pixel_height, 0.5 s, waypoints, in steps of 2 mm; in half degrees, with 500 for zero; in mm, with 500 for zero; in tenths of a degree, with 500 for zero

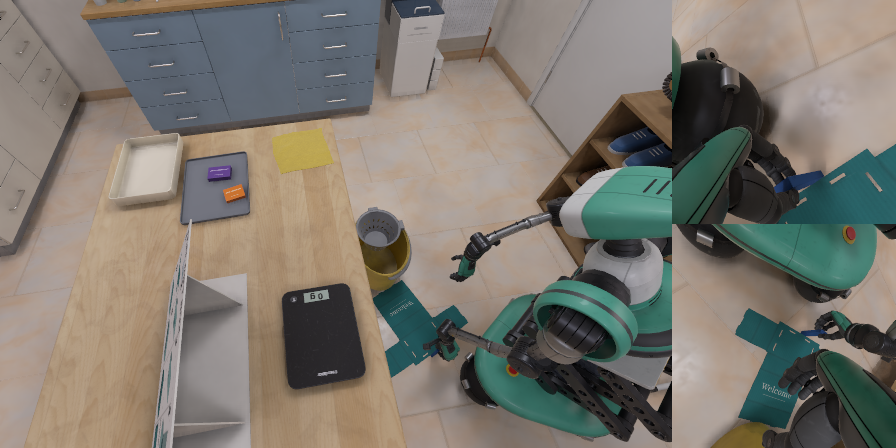R 492 1288 623, -33 83 46, 20 53 -82, 50, tips 15 14 124, 21 79 126, 4 79 126, -12 80 122, -27 82 110. L 433 1540 331, -10 95 29, -51 -30 80, 10, tips 15 -32 125, 21 -57 126, 4 -57 126, -12 -50 122, -27 -52 109. Base. Camera 1657, -2 83 55, 100 2 0

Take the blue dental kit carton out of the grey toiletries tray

R455266184499501500500t500500500i500500500r500500500l500499500 L439350058515499509490t501491498i500504499m500503498l500500500 B500500499
